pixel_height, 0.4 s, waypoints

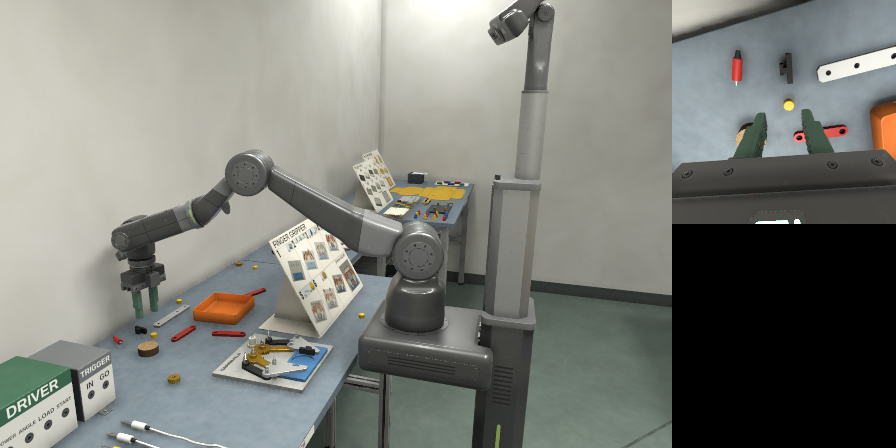R -513 563 1287, 1 100 0, 47 0 88, 39. Base. Camera 644, 0 24 97, 100 0 0

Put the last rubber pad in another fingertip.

R137316048500501501500 B500500500
